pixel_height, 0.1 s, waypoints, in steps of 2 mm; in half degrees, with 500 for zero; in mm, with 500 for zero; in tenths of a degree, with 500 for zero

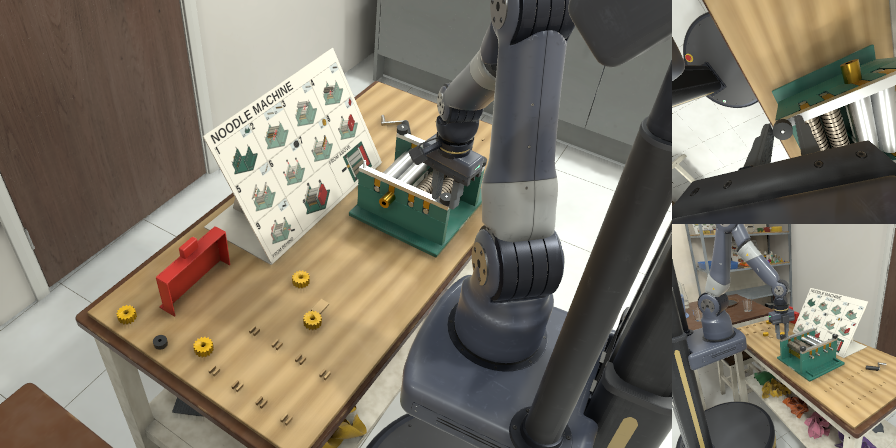R 229 887 1015, 0 100 0, -73 0 68, 32. Base. Camera 1791, 1 69 73, 100 -1 0

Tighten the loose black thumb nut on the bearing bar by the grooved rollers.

R445196452500469500500 B500501500
